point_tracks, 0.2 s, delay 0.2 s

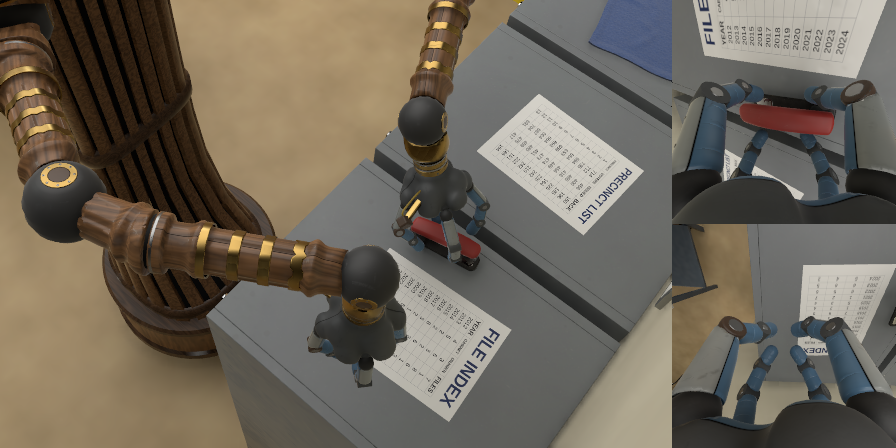R 32 200 1237, -3 47 88, 99 -10 9, 35, tips 0 -27 179, 27 0 179, 0 27 179, -27 0 179. L 209 22 1484, 23 69 69, -96 29 2, 84, tips 0 52 179, 52 0 179, 0 -52 179, -52 0 179. Camera 1362, 4 -46 -89
0: (359.6, 321.4, 1.131)
1: (338.2, 350.0, 1.235)
2: (371.9, 346.0, 1.240)
3: (0.000, -0.027, 0.179)
4: (0.027, 0.000, 0.179)
5: (0.000, 0.027, 0.179)
6: (-0.027, 0.000, 0.179)
10: (435.2, 189.7, 1.401)
11: (417.9, 242.4, 1.485)
12: (469.7, 226.4, 1.482)
13: (0.000, 0.052, 0.179)
14: (0.052, 0.000, 0.179)
15: (0.000, -0.052, 0.179)
16: (-0.052, 0.000, 0.179)

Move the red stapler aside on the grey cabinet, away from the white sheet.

0: (359.5, 321.3, 1.131)
1: (338.1, 349.9, 1.235)
2: (371.9, 345.9, 1.240)
10: (435.2, 189.6, 1.401)
11: (420.7, 241.4, 1.484)
12: (466.9, 227.3, 1.483)
13: (0.000, 0.046, 0.179)
14: (0.046, 0.000, 0.179)
15: (0.000, -0.047, 0.179)
16: (-0.047, 0.000, 0.179)
